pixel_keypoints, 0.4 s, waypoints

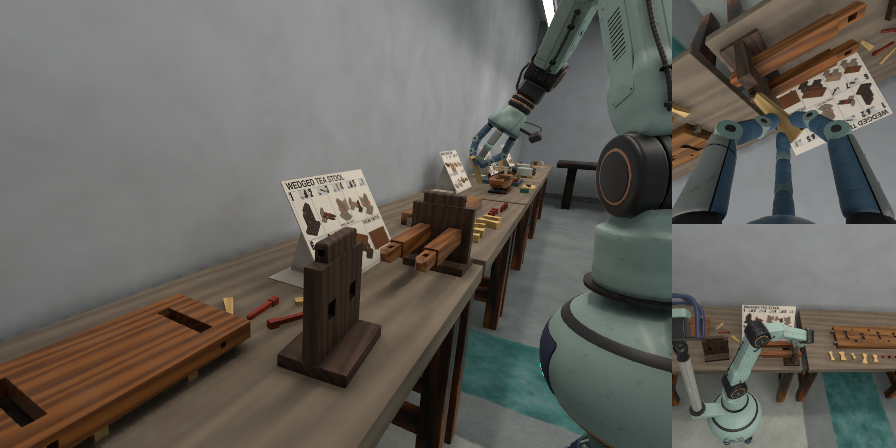R 381 -170 1009, -50 78 37, -87 -45 -22, 17, tips 0 -15 147, 15 8 147, -15 8 147. Base. Camera 399, 4 -97 -25

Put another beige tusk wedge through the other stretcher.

R681374567649426553644417562t500500500i475496487m524497487 B500500500
